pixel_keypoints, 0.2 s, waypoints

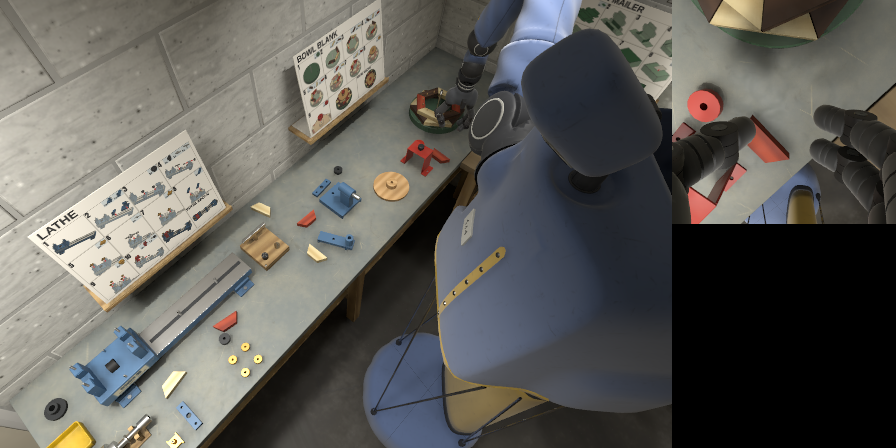R 445 -387 1581, -2 51 86, 100 5 0, 45, tips 0 -35 177, 15 33 178, -15 33 178. Base. Camera 2106, 0 -54 -84

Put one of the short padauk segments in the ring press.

R623323492604361489622356496t500500500i500501500m500501500 B500500500
